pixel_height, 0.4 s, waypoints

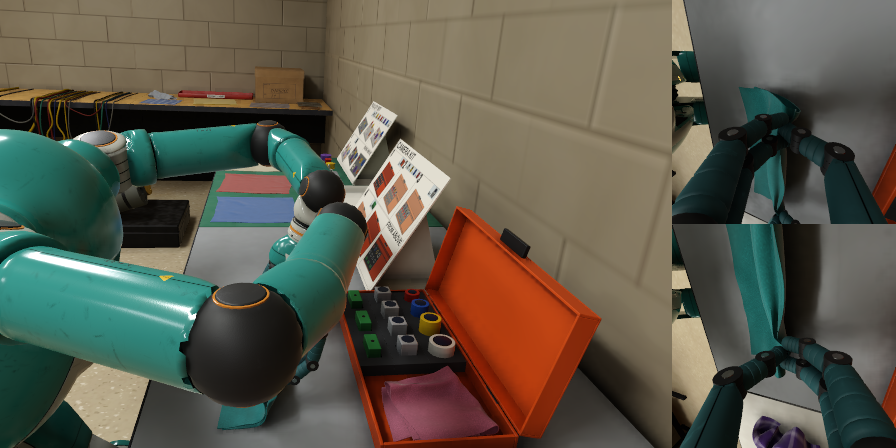R -59 459 631, -32 94 -5, 94 33 13, 0, tips 0 -6 145, 12 6 147, -12 2 145. L -85 458 802, -32 95 -4, 94 32 13, 0, tips 0 4 143, 12 -3 146, -12 4 143. Base. Camera 518, 2 34 94, 100 -5 0

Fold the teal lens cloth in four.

R292380045498500510500t500519489i500483492m500487493 L285319046499500510501t500484490i500515492m500510494 B500500500
